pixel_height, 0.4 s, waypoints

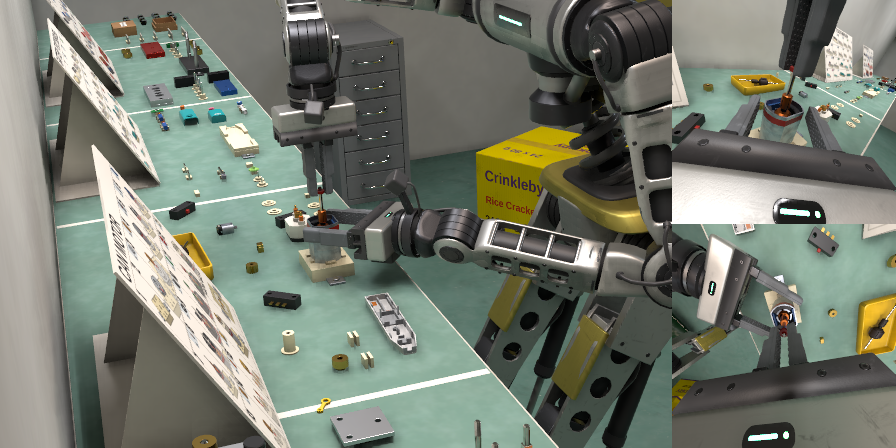R -62 511 1435, 0 100 0, -96 0 -28, 11. L -62 573 1435, -90 3 44, 44 0 90, 64. Base. Camera 642, -3 37 93, 100 8 0

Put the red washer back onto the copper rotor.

R319195117500500500489
